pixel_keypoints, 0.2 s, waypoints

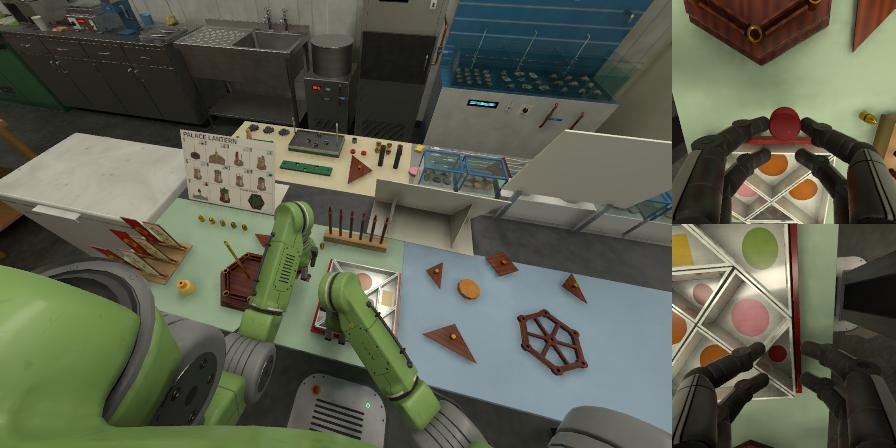R 12 292 691, 1 60 80, -27 77 -58, 35, tips 19 -26 146, 18 25 147, -18 25 146, -18 -24 146. L -99 141 757, 0 61 79, 24 -77 59, 29, tips 19 23 147, 18 -22 147, -18 -21 146, -18 20 146. Base. Camera 1657, 0 -61 -79

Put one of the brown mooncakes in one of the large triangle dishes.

R517622512520621521510663498t500482500i500519500m500519500r500481500 L466536500472559494469573506t500498499i500503500m500500500r500500500
